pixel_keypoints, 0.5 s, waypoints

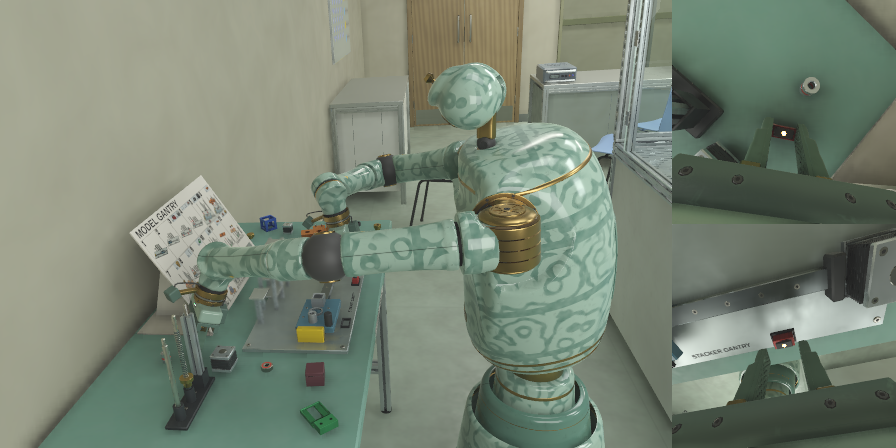R 40 106 1459, 28 90 33, 15 -38 91, 36. L -311 275 1223, -31 93 21, -36 -32 87, 27. Base. Camera 704, -8 -92 -37

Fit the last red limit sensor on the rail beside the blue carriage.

R504457503513527504516515504 L376589491360658489363671495 B500500500
